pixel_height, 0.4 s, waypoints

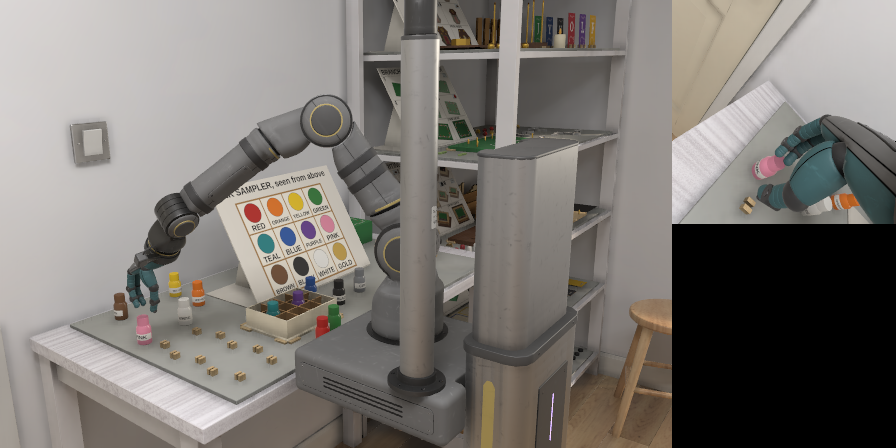R -377 450 1154, 0 100 0, -78 0 63, 34, tips 13 16 105, 18 62 105, 3 63 105. Base. Camera 559, -1 25 97, 100 2 0

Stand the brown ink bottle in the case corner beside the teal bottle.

R119279107500501501501t499500500i500500500m500500500 B500500500
